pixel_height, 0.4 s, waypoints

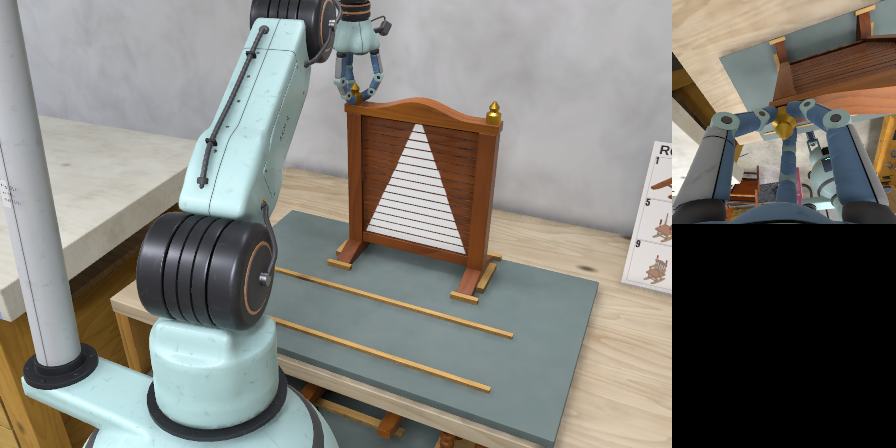R 27 408 1217, -1 100 0, 28 0 -96, 18, tips 0 -17 145, 17 2 145, -10 14 145. Base. Camera 787, -1 50 87, 100 3 0

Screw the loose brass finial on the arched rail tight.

R355094380500512500482t501513494i480495489m515484489 B500500500
